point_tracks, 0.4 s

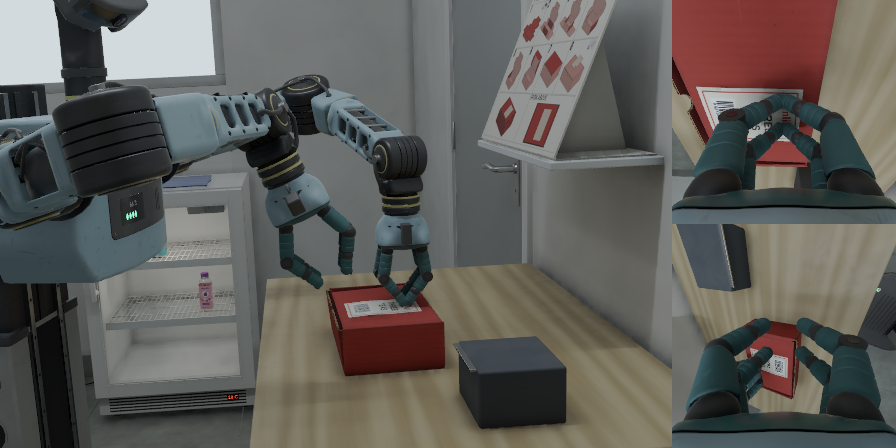R -10 60 1060, 42 88 20, -90 43 -1, 26, tips 19 -21 131, 19 21 131, -19 21 131, -19 -21 131. L 109 113 1257, 5 98 18, 99 -6 8, 0, tips 19 3 129, 19 -6 130, -19 -5 131, -19 4 131. Base. Camera 433, -5 -98 -18
0: (289.4, 188.4, 1.036)
1: (343.2, 260.3, 1.060)
2: (312.6, 275.0, 1.060)
3: (0.019, -0.021, 0.131)
4: (0.019, 0.021, 0.131)
5: (-0.019, 0.021, 0.131)
6: (-0.019, -0.021, 0.131)
10: (400.5, 220.1, 1.235)
11: (409.0, 293.3, 1.257)
12: (396.7, 294.2, 1.256)
13: (0.019, 0.003, 0.129)
14: (0.019, -0.006, 0.130)
15: (-0.019, -0.005, 0.131)
16: (-0.019, 0.004, 0.131)
base: (0.000, 0.000, 0.000)

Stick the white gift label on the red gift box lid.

0: (290.3, 188.7, 1.036)
1: (344.0, 260.7, 1.060)
2: (313.4, 275.4, 1.060)
10: (409.1, 222.7, 1.223)
11: (417.5, 296.5, 1.246)
12: (404.9, 297.4, 1.244)
13: (0.018, -0.025, 0.108)
14: (0.019, 0.035, 0.093)
15: (-0.019, 0.037, 0.091)
16: (-0.019, -0.038, 0.090)
